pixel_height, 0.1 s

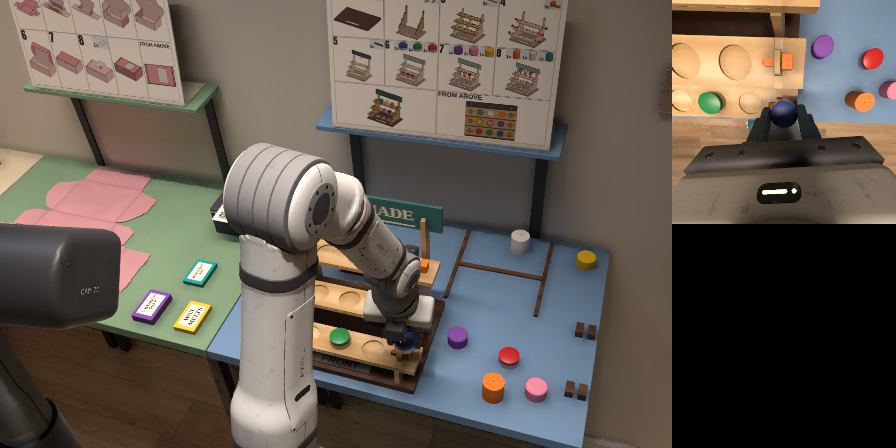R 16 977 795, 5 98 20, 97 0 -25, 37. Base. Camera 1090, -7 66 75, 99 11 0

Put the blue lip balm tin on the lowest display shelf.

R381336104501526500490 B500500500
